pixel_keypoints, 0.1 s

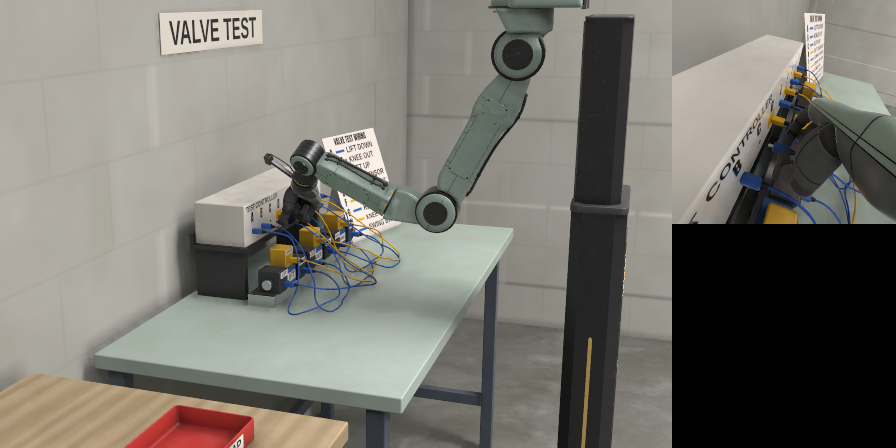R -134 4 2380, -41 86 32, 37 -16 92, 1, tips 23 43 128, 25 71 131, 8 55 75, -14 52 67. Base. Camera 748, -1 -97 -24

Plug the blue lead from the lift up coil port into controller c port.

R466443500447501502449500499t501507497i502491495m500500501r500500500 B500500500
